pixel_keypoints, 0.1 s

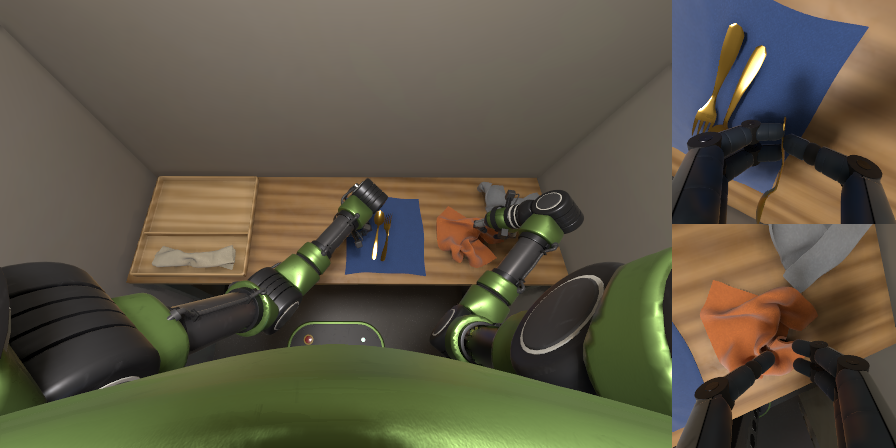R 460 21 856, 21 27 94, 94 19 -27, 18, tips 0 -19 145, 12 17 147, -12 17 147. L 60 34 944, 20 35 92, -94 33 8, 0, tips 0 7 129, 12 -8 129, -12 -7 129. Base. Head 0 66. Camera 918, 0 -41 -91

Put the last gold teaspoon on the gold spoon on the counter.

R667492500646507500660511500t500500500i500500500m500500500 L534495503532518501538515503t500497497i500503498m500505497 B500500500 E500500
